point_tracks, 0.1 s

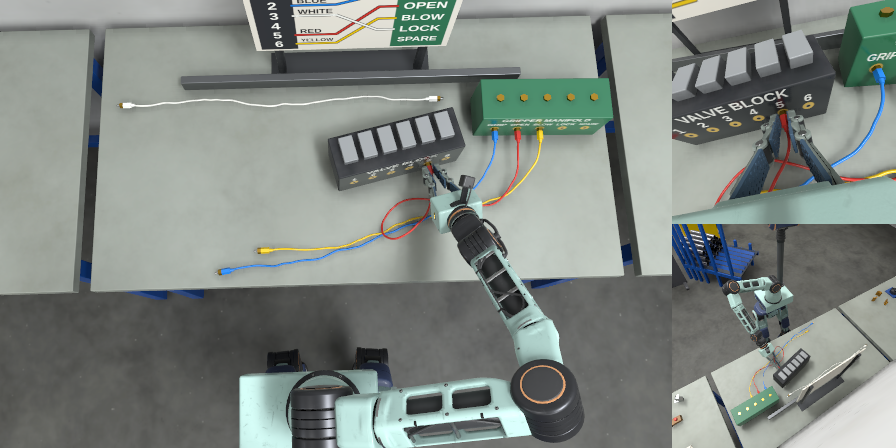R 225 -118 1336, -20 -59 79, 97 -26 5, 14. Base. Camera 1352, 0 -20 -98
0: (449.9, 201.1, 1.242)
1: (424.7, 174.2, 1.335)
2: (438.5, 170.5, 1.337)
base: (0.000, 0.000, 0.000)

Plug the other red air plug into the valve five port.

0: (450.0, 201.6, 1.242)
1: (422.4, 175.2, 1.335)
2: (440.8, 170.3, 1.337)
